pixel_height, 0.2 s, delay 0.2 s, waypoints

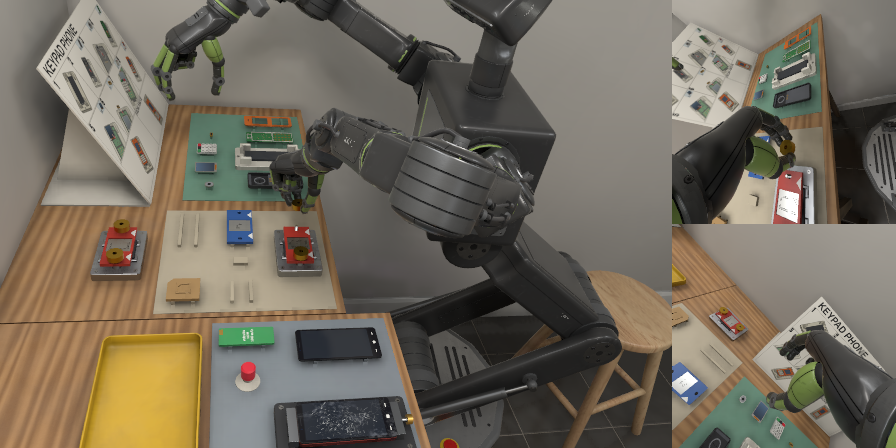R -198 435 926, 0 100 0, -92 0 -39, 62, tips 15 8 124, 24 85 125, 7 85 125, -10 41 66, -21 39 60. L 4 598 849, 0 100 0, 60 0 -80, 17, tips 16 -32 123, 24 -65 125, 5 -64 125, -10 -42 56, -22 -42 51. Camera 656, 7 60 80, 99 -12 0

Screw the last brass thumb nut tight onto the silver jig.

R192089221500500500501t500500500i500500500m500500500r500500500l500500499 L298211059500500500485t500486496i499507498m501508496r500499500l501501500
